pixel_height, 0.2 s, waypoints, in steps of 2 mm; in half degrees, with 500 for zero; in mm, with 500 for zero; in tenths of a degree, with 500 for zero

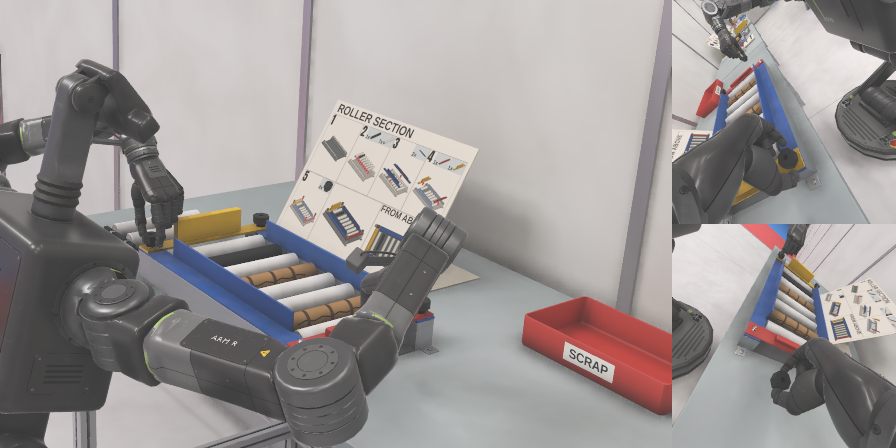R 101 683 1431, -1 100 2, -40 -2 91, 13, tips 15 28 124, 15 67 125, 6 45 63, -10 43 56, -22 42 51. L -297 696 1845, 0 100 0, -63 0 77, 26, tips 15 -18 124, 15 -75 126, 6 -44 74, -10 -40 66, -22 -39 60. Base. Camera 1598, 2 33 94, 100 -6 0

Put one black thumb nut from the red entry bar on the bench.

R382363439500502500487t502514496i502486496m500500500r500499500l501500500 L150234451500500500499t500500500i500500500m500499500r500500500l500500500 B500500500
